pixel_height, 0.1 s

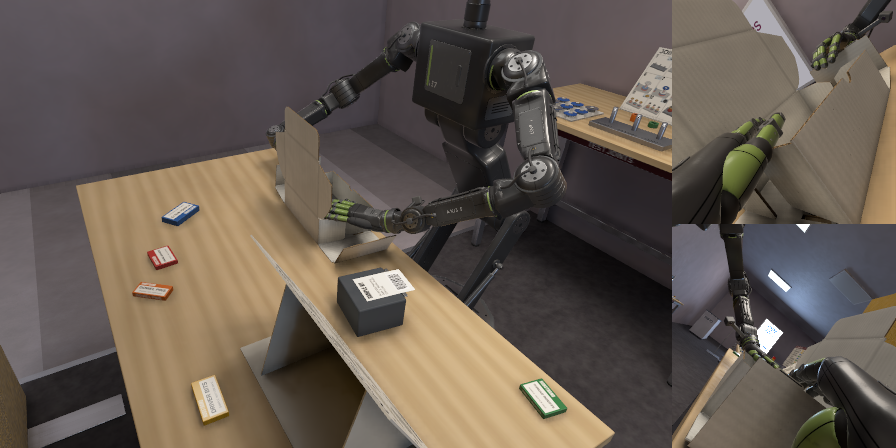R -76 672 1353, 33 66 -67, 31 -75 -59, 96, tips 15 -13 123, 21 105 124, 4 106 125, -13 107 122, -27 101 104. L 55 713 1092, -44 85 29, 78 53 -34, 30, tips 55 -104 74, 27 -143 97, 4 -154 102, -18 -145 97, -34 -122 87. Base. Camera 729, 2 53 85, 100 -3 0

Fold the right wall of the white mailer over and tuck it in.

R307173068498500499496t500500501m500500500r500500500l499503498 L348234003499500499502t502502501i500500500m500500500r499499499l500503504 B500500500
